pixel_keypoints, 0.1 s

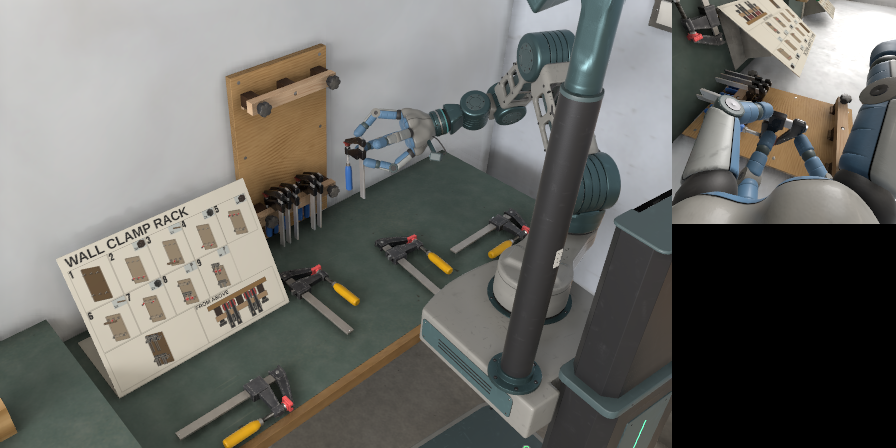R 67 -174 1588, -95 32 -2, -32 -94 -11, 48, tips 0 -33 157, 123 0 138, 0 34 157, -31 0 163. Base. Camera 1119, 0 -79 -61

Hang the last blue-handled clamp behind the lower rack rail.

R573358500528401497521367496t500519492i500500500m501467483r501500499 B500500500
